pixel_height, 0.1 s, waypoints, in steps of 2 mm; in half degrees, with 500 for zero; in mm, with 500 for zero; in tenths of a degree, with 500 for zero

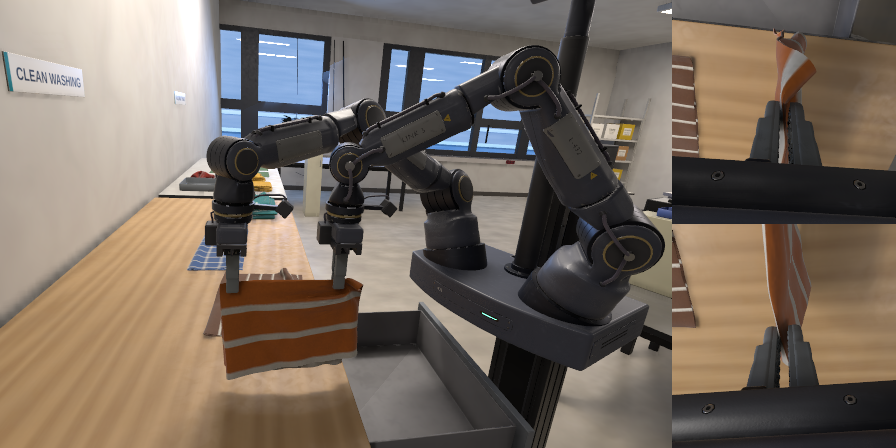R -164 301 614, -2 100 -1, 21 0 -98, 7. L 24 300 656, -2 100 -1, 22 0 -98, 7. Base. Camera 1318, 2 28 96, 100 -7 0

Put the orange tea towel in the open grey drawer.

R232283509500501500499 L337280509500500500499 B423478500
